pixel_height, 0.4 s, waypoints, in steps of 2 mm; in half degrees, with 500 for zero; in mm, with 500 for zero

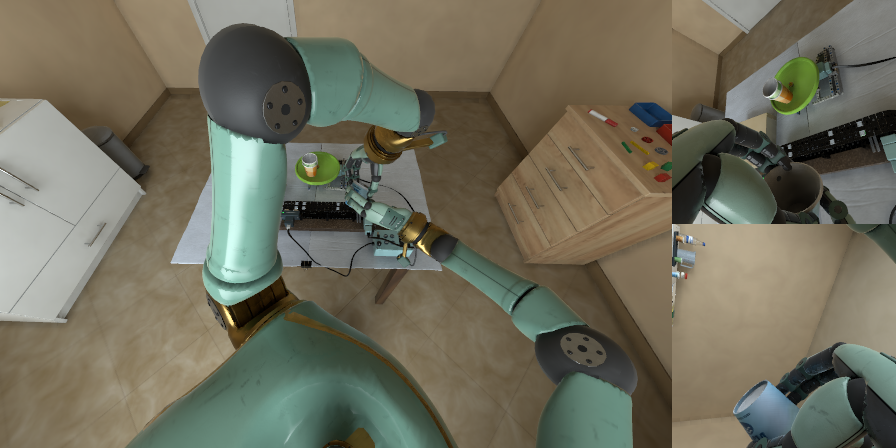R 46 377 307, -46 28 85, -75 -63 -19, 38, tips 13 12 105, 18 61 105, 3 63 106. L 56 363 322, -1 97 -25, 53 -20 -82, 39, tips 13 -15 104, 18 -66 105, 3 -66 104. Camera 1382, 0 85 53, 100 0 0

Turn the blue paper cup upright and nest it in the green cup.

R365202508500500500516t500491500i500510500m500510500 L364180513500500500480t501489498i500511499m501504500
